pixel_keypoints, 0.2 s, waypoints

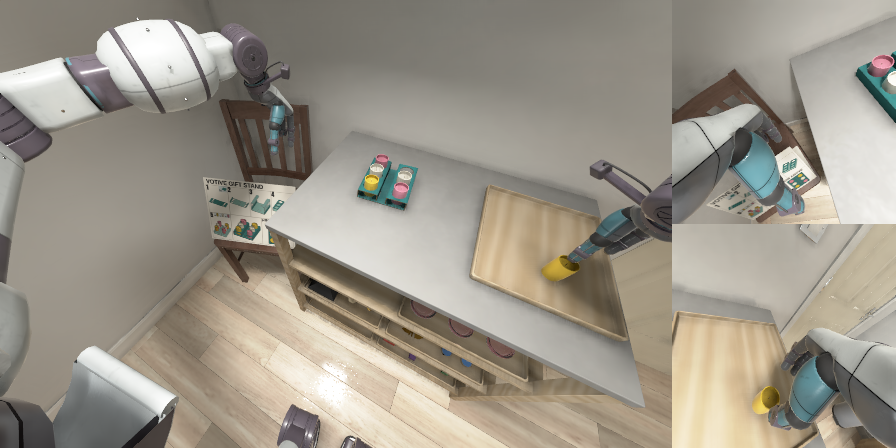R 547 52 476, 0 62 79, 93 -28 22, 67, tips 22 14 153, 30 101 155, 6 102 155. L -168 -251 711, -3 87 49, -23 47 -85, 68, tips 22 2 154, 22 -118 154, 9 -54 93. Base. Head 22 52. Camera 1374, 0 -61 -79

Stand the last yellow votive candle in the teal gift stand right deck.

R800493551729553544755536539t500504500i500499500 L443317499441384505451378494t500500500i500500500m500500500 B500500500 E499500
